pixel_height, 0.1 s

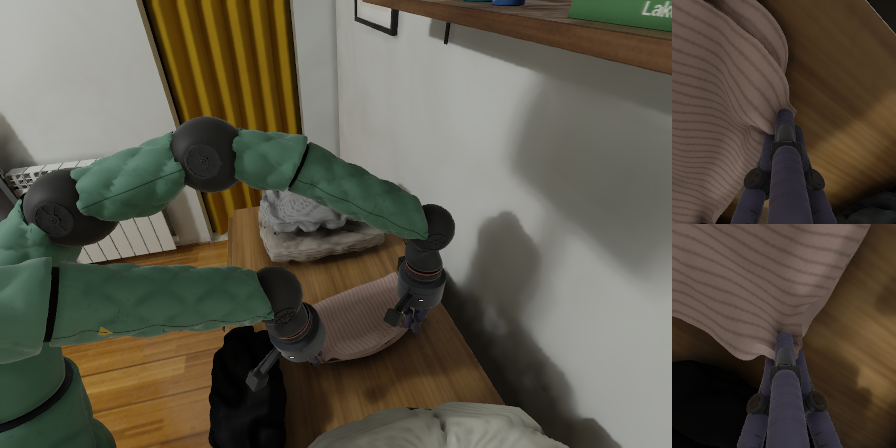R -61 586 381, 14 96 24, 97 -9 -21, 8. L 138 586 450, -1 100 1, 98 1 -20, 7. Camera 645, -2 59 81, 100 3 0

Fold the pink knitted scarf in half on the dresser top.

R315367043496501500496 L416334043500500499498
